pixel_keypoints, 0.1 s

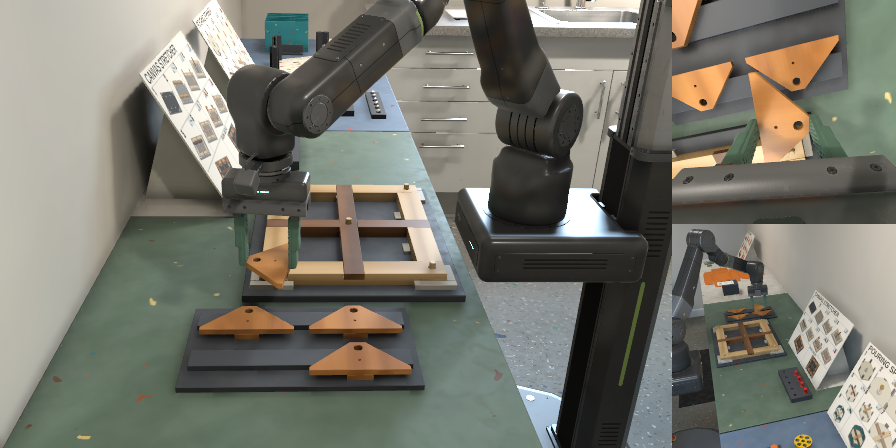R -93 45 988, -2 91 42, -100 -6 8, 58. Base. Camera 1396, 2 -91 -42

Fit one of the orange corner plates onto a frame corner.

R433415524459532531411536514 B500500500
